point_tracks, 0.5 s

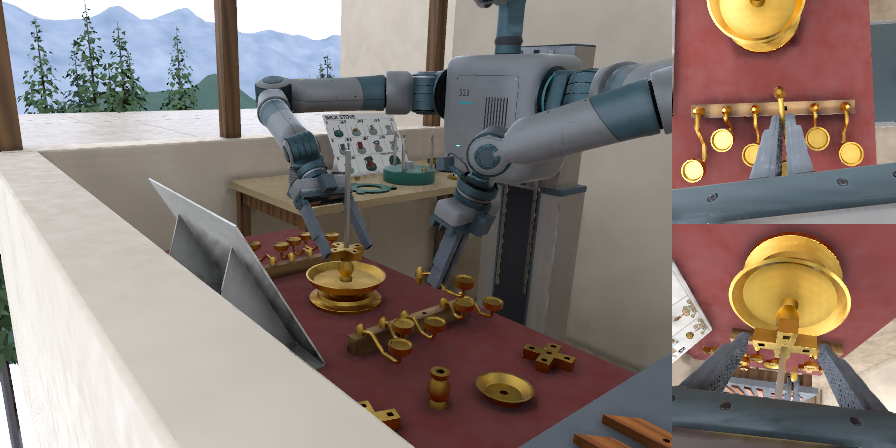R 23 48 1119, 39 85 -36, 82 -14 56, 96. L 187 100 976, -25 84 49, 74 -16 65, 6. Base. Camera 463, 1 -96 -26
0: (323.9, 198.5, 1.162)
1: (322.9, 250.5, 1.087)
2: (367.2, 241.5, 1.152)
10: (460.6, 222.6, 0.917)
11: (441.4, 275.8, 0.984)
12: (432.6, 279.0, 0.967)
base: (0.000, 0.000, 0.000)

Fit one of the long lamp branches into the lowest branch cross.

0: (313.5, 183.6, 1.183)
1: (311.4, 234.2, 1.109)
2: (355.5, 226.3, 1.174)
10: (442.2, 200.7, 0.979)
11: (418.9, 254.3, 1.033)
12: (416.0, 257.3, 1.016)
